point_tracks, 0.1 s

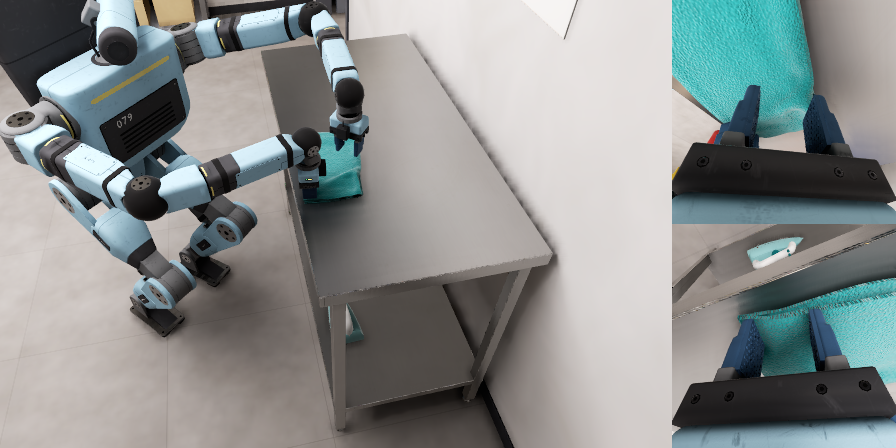R -74 -104 1405, 0 58 82, -8 -81 58, 48. L 37 -217 1420, 2 68 73, 89 33 -33, 46. Camera 1887, -1 -68 -73
0: (306.2, 156.1, 1.307)
1: (309.0, 195.1, 1.385)
2: (307.7, 176.4, 1.424)
10: (348.3, 109.9, 1.332)
11: (358.7, 149.2, 1.410)
12: (337.8, 142.6, 1.431)

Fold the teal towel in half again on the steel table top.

0: (306.1, 154.4, 1.302)
1: (308.8, 193.7, 1.381)
2: (307.5, 175.0, 1.420)
10: (345.0, 105.8, 1.345)
11: (354.8, 145.8, 1.419)
12: (335.9, 137.6, 1.446)
